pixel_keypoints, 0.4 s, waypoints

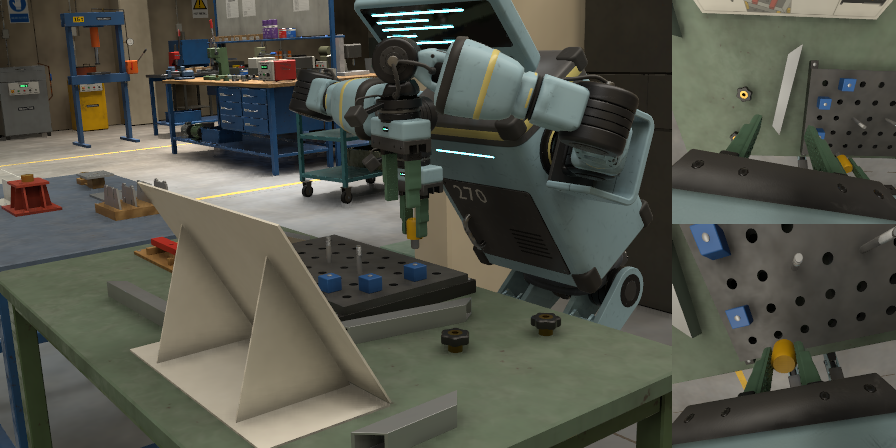R 146 9 1518, 5 97 23, -57 -16 81, 29. L 102 -43 1270, 5 97 22, -39 -19 90, 60. Base. Camera 465, -5 -97 -22

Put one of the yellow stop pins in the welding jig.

R578427498584523505577521490 L562342501553451500577463500 B500500500
